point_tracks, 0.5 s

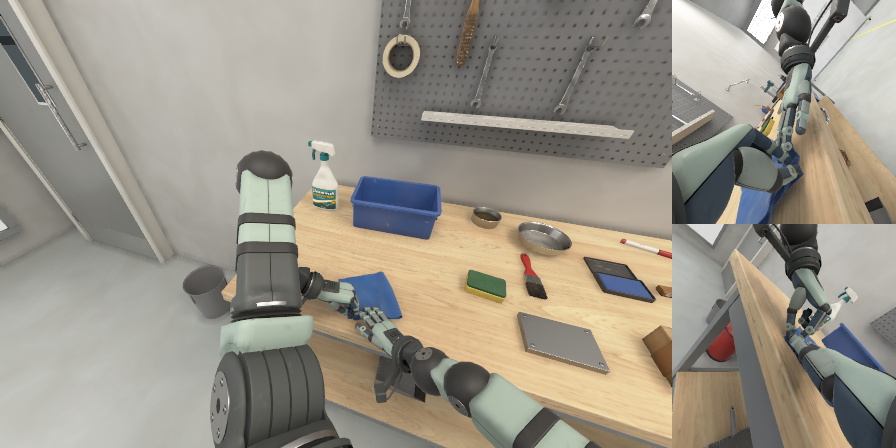R 95 293 613, -12 66 74, -33 -73 60, 25, tips 46 87 63, 23 121 81, 4 129 86, -15 122 82. L 40 225 646, 40 74 54, -91 29 28, 0, tips 13 -34 104, 14 -46 105, 6 -38 53, -8 -36 47. Camera 584, 0 -80 -60
0: (388.8, 327.5, 0.524)
1: (378.9, 355.6, 0.599)
2: (370.8, 336.5, 0.626)
3: (0.046, 0.087, 0.063)
4: (0.023, 0.121, 0.081)
5: (0.004, 0.129, 0.086)
6: (-0.015, 0.122, 0.082)
10: (331.5, 283.1, 0.582)
11: (347.4, 313.3, 0.649)
12: (354.8, 311.8, 0.643)
13: (0.013, -0.034, 0.104)
14: (0.014, -0.046, 0.105)
15: (0.006, -0.038, 0.053)
16: (-0.008, -0.036, 0.047)

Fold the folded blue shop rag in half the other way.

0: (392.6, 328.5, 0.528)
1: (382.2, 356.1, 0.604)
2: (374.1, 337.3, 0.630)
3: (0.047, 0.087, 0.062)
5: (0.004, 0.128, 0.086)
6: (-0.015, 0.121, 0.082)
10: (331.5, 283.8, 0.584)
11: (347.2, 313.9, 0.651)
12: (354.6, 312.4, 0.645)
13: (0.014, -0.042, 0.101)
14: (0.016, -0.036, 0.101)
16: (-0.008, -0.036, 0.048)
